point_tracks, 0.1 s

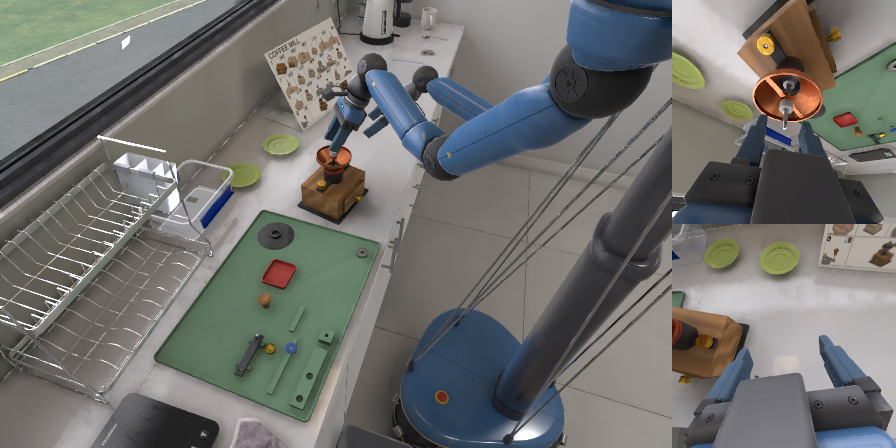R 114 -323 1345, -65 43 63, 20 -70 69, 94. L -9 -230 1163, -45 70 56, 24 70 -67, 46. Base. Camera 1737, 1 -70 -71
0: (397.9, 100.3, 1.270)
1: (367.5, 132.7, 1.306)
2: (372.7, 113.9, 1.384)
10: (351.8, 103.8, 1.095)
11: (334.5, 147.5, 1.141)
12: (328.9, 134.1, 1.185)
base: (0.000, 0.000, 0.000)

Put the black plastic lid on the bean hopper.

0: (397.9, 100.2, 1.270)
1: (367.5, 132.7, 1.306)
2: (372.7, 113.8, 1.384)
10: (346.5, 99.0, 1.069)
11: (329.1, 144.0, 1.114)
12: (323.5, 130.4, 1.158)
